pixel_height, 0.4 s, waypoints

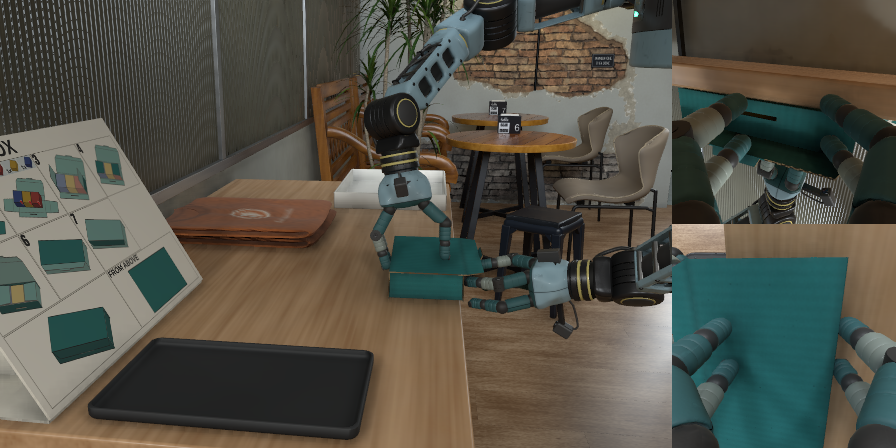R 124 304 961, 17 97 -18, -98 19 11, 76, tips 19 -46 131, 19 47 131, -19 47 131, -19 -46 131. L 227 344 935, -87 19 46, -45 7 -89, 52, tips 18 34 131, 19 -35 131, -19 -35 131, -19 39 131. Base. Camera 354, 0 25 97, 100 1 0

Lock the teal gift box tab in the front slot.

R414256046499499501485t500499501i500493500m500489500r500518500 L483278015521524500499m500501500r500497500 B500500500
